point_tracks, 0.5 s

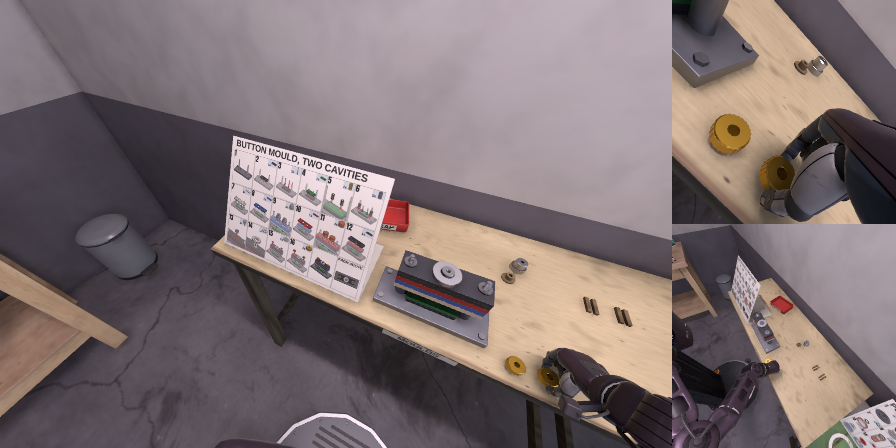R 409 294 473, 0 70 72, 33 -68 66, 16, tips 12 20 104, 12 58 105, 6 37 53, -9 36 47, -19 35 43. Base. Camera 558, 0 -69 -72
0: (595.0, 357.4, 0.387)
1: (550.1, 386.7, 0.461)
2: (545.7, 366.5, 0.485)
3: (0.012, 0.020, 0.104)
4: (0.012, 0.058, 0.105)
5: (0.006, 0.037, 0.053)
6: (-0.009, 0.036, 0.047)
7: (-0.019, 0.035, 0.043)
base: (0.000, 0.000, 0.000)

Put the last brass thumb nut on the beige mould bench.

0: (594.9, 357.6, 0.387)
1: (550.7, 389.8, 0.458)
2: (545.1, 364.0, 0.488)
3: (0.012, 0.012, 0.104)
4: (0.012, 0.067, 0.105)
5: (0.006, 0.037, 0.054)
6: (-0.009, 0.036, 0.048)
